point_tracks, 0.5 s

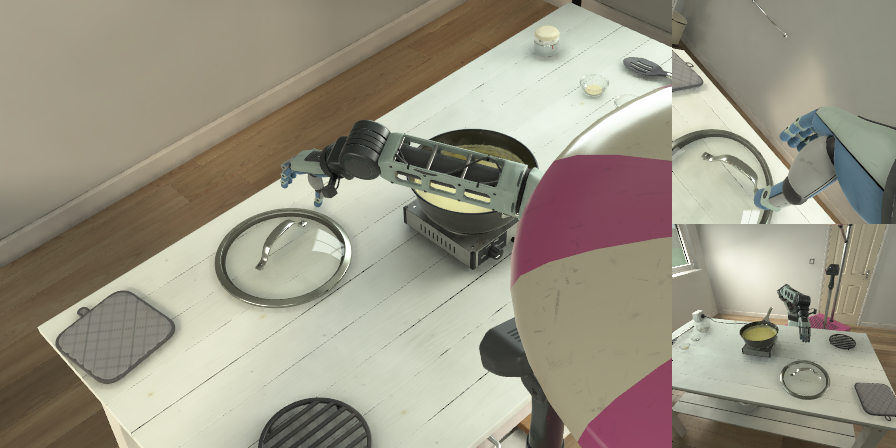R -65 -62 1912, -13 61 78, -81 -52 27, 60, tips 13 3 105, 18 76 106, 3 76 105, -10 77 102, -24 78 90. Camera 1486, -8 -72 -69
0: (307.9, 148.6, 1.818)
1: (318.0, 201.4, 1.901)
2: (284.4, 179.8, 1.923)
3: (0.013, 0.003, 0.105)
4: (0.018, 0.076, 0.106)
5: (0.003, 0.076, 0.105)
6: (-0.010, 0.077, 0.102)
7: (-0.024, 0.078, 0.090)

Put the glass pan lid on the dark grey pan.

0: (290.3, 164.4, 1.895)
1: (302.7, 215.3, 1.976)
2: (269.7, 195.5, 1.999)
3: (0.012, 0.002, 0.105)
7: (-0.023, 0.078, 0.091)
